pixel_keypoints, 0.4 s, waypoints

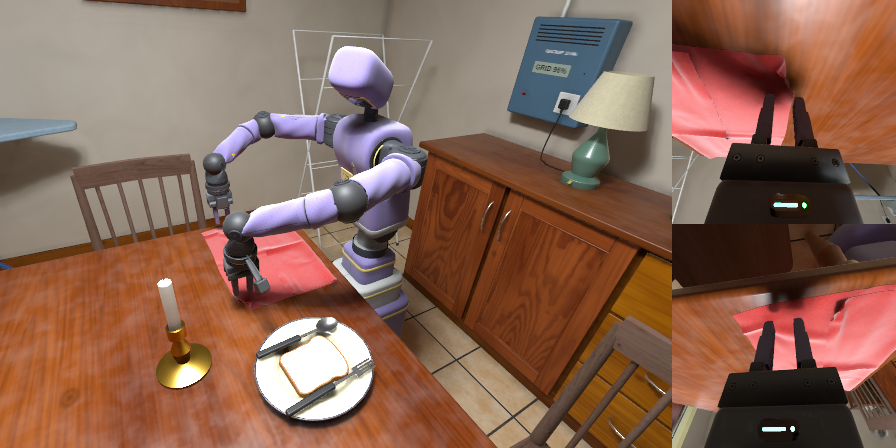R -354 -16 1076, -3 88 47, 86 -22 46, 21. L -216 149 799, -12 80 58, -86 21 -46, 21. Camera 596, 6 -86 -51

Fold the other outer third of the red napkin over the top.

R375439492374495492388491492 L404535500398598500415590500
